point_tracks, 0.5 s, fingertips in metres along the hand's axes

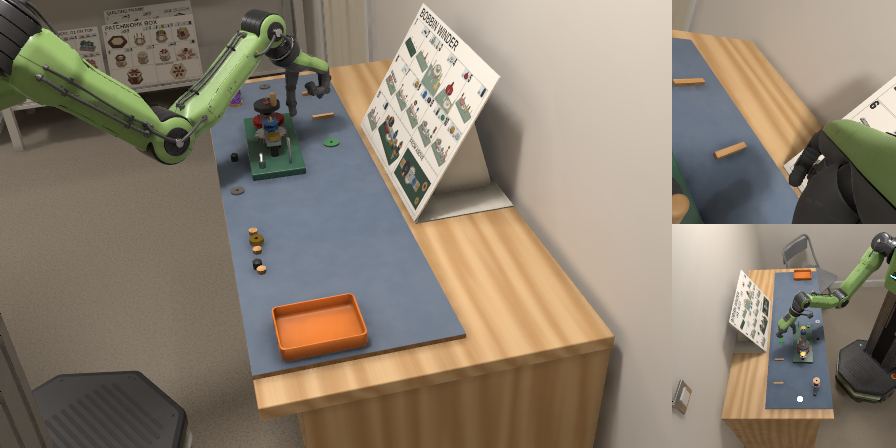R -58 -258 1630, 6 83 55, 76 -39 52, 41, tips 16 5 126, 16 78 110, 6 44 75, -10 40 66. Base. Camera 780, -6 -83 -55
0: (303.3, 48.4, 1.564)
1: (296.7, 106.7, 1.614)
2: (319.0, 97.9, 1.645)
3 thumb: (0.016, 0.005, 0.126)
4 index: (0.016, 0.078, 0.110)
5 middle: (0.006, 0.044, 0.075)
6 ring: (-0.010, 0.040, 0.066)
base: (0.000, 0.000, 0.000)

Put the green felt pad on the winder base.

0: (326.3, 77.9, 1.577)
1: (321.1, 133.3, 1.633)
2: (339.3, 126.7, 1.653)
3 thumb: (0.016, 0.018, 0.111)
4 index: (0.016, 0.075, 0.107)
